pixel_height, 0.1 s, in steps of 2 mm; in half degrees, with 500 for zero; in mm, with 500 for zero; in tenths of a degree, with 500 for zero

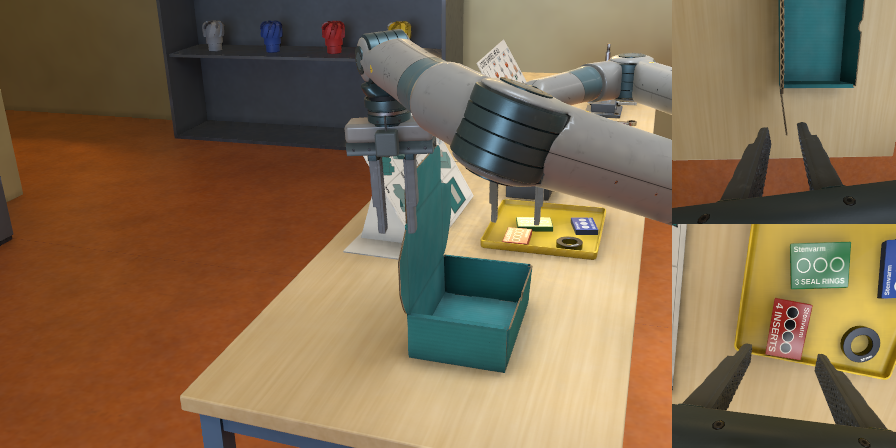R 361 656 1583, 0 100 0, 95 0 -32, 80. L 72 465 1117, 5 100 -2, 97 -5 -22, 35. Base. Camera 1511, -2 38 92, 100 5 0

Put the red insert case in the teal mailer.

R515226411501500500500 L396223523 B500500500
